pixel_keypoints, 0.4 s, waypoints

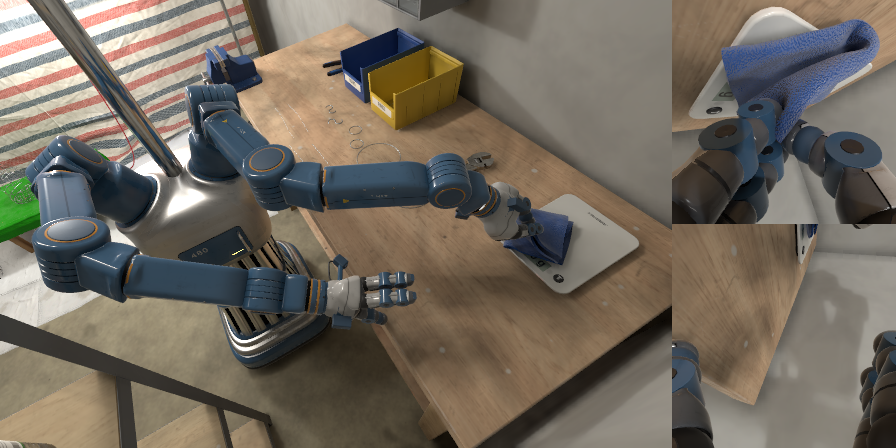R 95 144 574, 98 14 12, 18 -58 -80, 115, tips 0 -71 116, 15 71 117, -15 70 117. L 370 1 629, 85 33 41, 22 -93 29, 0, tips 0 10 114, 16 -10 120, -15 -7 119. Camera 642, -14 -59 -80

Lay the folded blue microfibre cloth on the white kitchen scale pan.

Rt500500500i500500500m500500500 L645469506685495504684509507t500497498i499504499m500500500
